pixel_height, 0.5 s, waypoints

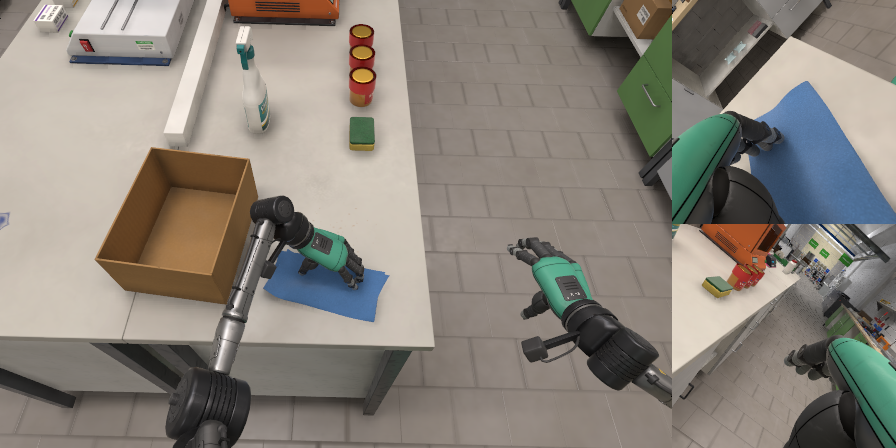R 342 680 319, -6 91 41, -11 -41 90, 96, tips 15 -12 123, 21 106 124, 4 106 125, -12 107 122, -28 104 102. L 1 817 386, 3 100 1, -97 2 24, 96, tips 15 12 123, 21 -104 125, 4 -106 125, -13 -107 122, -27 -101 104. Camera 832, 2 84 54, 100 -2 0

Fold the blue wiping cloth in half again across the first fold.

R520280152t500500500i500499501m500500500r500499500l500501500 L328279013500478499500t501500500i500499500r500501500l499497498
